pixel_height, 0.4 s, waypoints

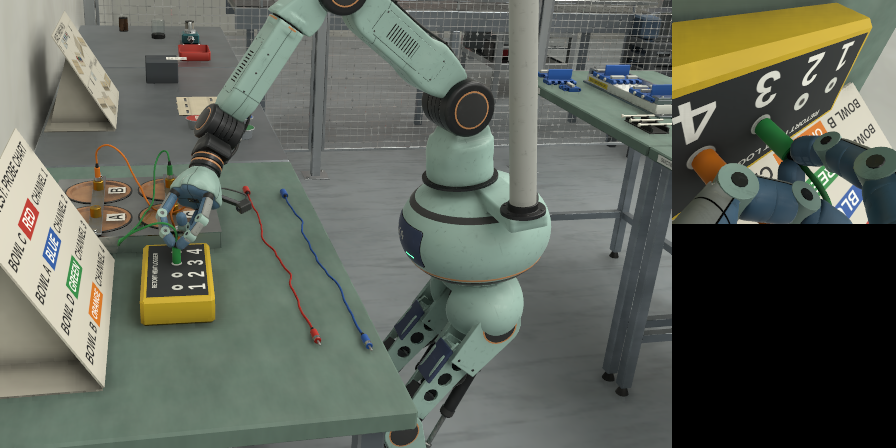R -246 607 1305, -18 62 -76, -19 -78 -60, 20, tips 0 28 101, 7 9 145, -9 11 144. Base. Camera 689, 2 39 92, 100 -5 0

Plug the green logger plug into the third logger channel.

R178246079501500500484t500500500i487493492m512492493 B500500500
